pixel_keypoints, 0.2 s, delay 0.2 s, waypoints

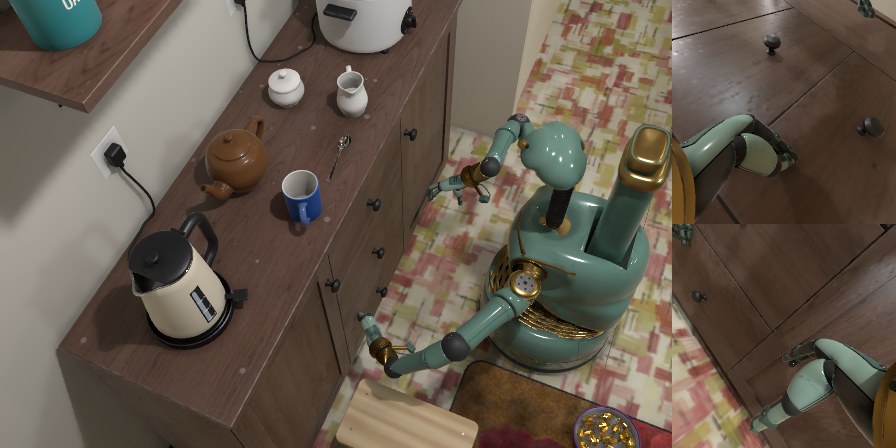R 330 -73 2083, -3 53 85, -98 -17 7, 80, tips 13 -7 104, 18 85 105, 3 86 105. L 76 273 1985, -28 -12 95, 42 88 23, 0, tips 12 -39 103, 18 -39 104, 6 -39 104. Camera 2068, -10 -54 -84

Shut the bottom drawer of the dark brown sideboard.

R614428500621466500592459500t500500500m500500500 L548660492535648493532639493t501509500i500489501m498485502
